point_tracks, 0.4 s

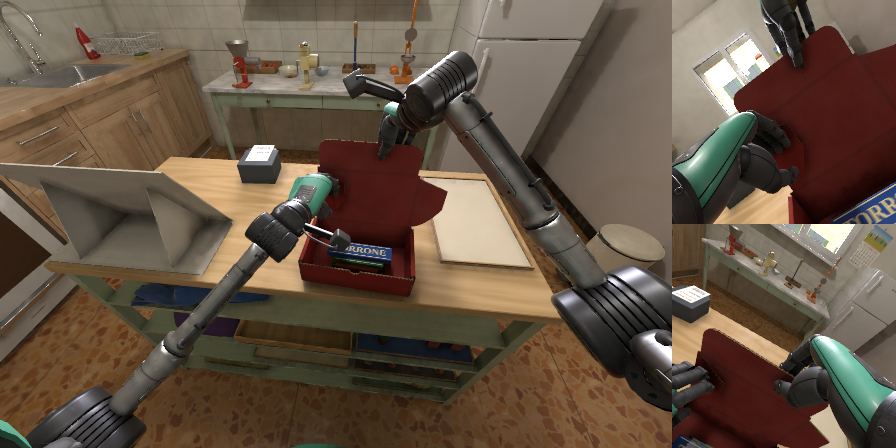R 95 -147 529, -14 54 83, 11 -82 56, 0, tips 15 40 124, 21 53 125, 4 52 125, -13 51 122, -27 51 109. L -12 -51 588, 25 14 96, -22 97 -8, 29, tips 15 -24 125, 21 -69 125, 4 -68 125, -13 -70 122, -28 -72 109. Base. Head 6 39. Camera 1340, -1 -73 -69
0: (402.0, 95.6, 0.430)
1: (381.2, 154.5, 0.523)
2: (381.3, 148.0, 0.535)
3: (0.015, 0.040, 0.124)
4: (0.021, 0.053, 0.125)
5: (0.004, 0.052, 0.125)
6: (-0.013, 0.051, 0.122)
7: (-0.027, 0.051, 0.109)
10: (312.1, 186.3, 0.473)
11: (327.3, 211.2, 0.586)
12: (332.2, 190.4, 0.590)
13: (0.015, -0.024, 0.125)
14: (0.021, -0.069, 0.125)
15: (0.004, -0.068, 0.125)
16: (-0.013, -0.070, 0.122)
17: (-0.028, -0.072, 0.109)
base: (0.000, 0.000, 0.000)
head: (0.107, 0.673)

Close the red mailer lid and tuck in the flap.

0: (400.4, 98.5, 0.433)
1: (380.0, 156.7, 0.527)
2: (380.1, 150.2, 0.538)
3: (0.018, 0.063, 0.114)
4: (0.020, 0.040, 0.120)
5: (0.004, 0.048, 0.123)
6: (-0.012, 0.047, 0.120)
7: (-0.026, 0.049, 0.109)
10: (309.7, 186.1, 0.474)
11: (326.0, 212.4, 0.585)
12: (331.2, 190.8, 0.590)
15: (0.004, -0.073, 0.126)
head: (0.105, 0.674)
